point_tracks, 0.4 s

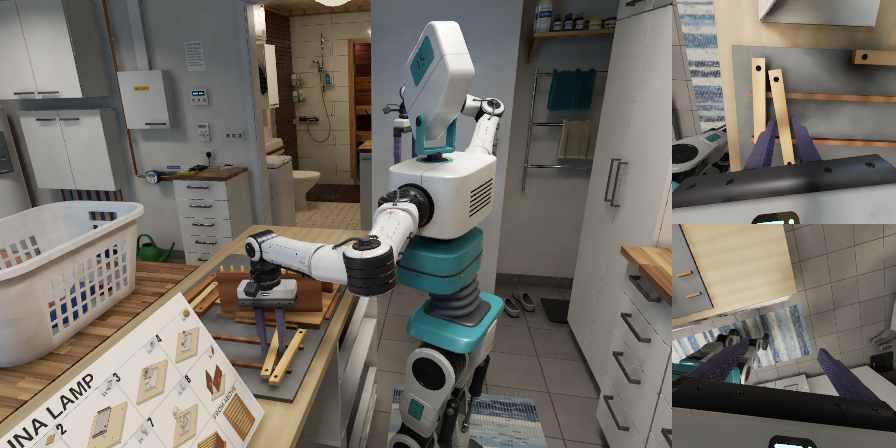R 272 -238 1648, 3 94 33, 60 -28 75, 128. L -151 291 1025, 4 94 33, -100 2 7, 31. Base. Camera 647, -3 -94 -33
0: (406.2, 129.7, 1.609)
1: (396.1, 164.7, 1.592)
2: (414.3, 158.1, 1.703)
10: (267.7, 300.3, 0.985)
11: (261.6, 344.4, 1.027)
12: (282.8, 344.5, 1.023)
base: (0.000, 0.000, 0.000)

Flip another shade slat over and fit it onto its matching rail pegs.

10: (267.7, 300.2, 0.985)
11: (266.1, 344.3, 1.026)
12: (278.2, 344.4, 1.024)
